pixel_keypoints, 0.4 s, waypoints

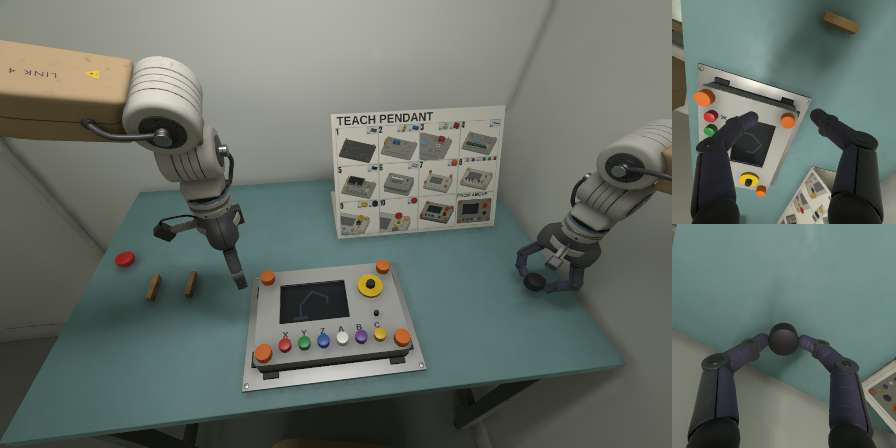R 419 114 605, 1 69 72, -63 -56 54, 32, tips 0 -25 146, 0 24 147. L -182 77 533, 0 70 71, -44 -64 63, 61, tips 0 39 146, 0 -38 147. Base. Camera 568, 0 -69 -72

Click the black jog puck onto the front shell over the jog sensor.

R664535429649601446630583432t500503499i500495499 L382492501396536504406588498t500500500i500499500 B500500500
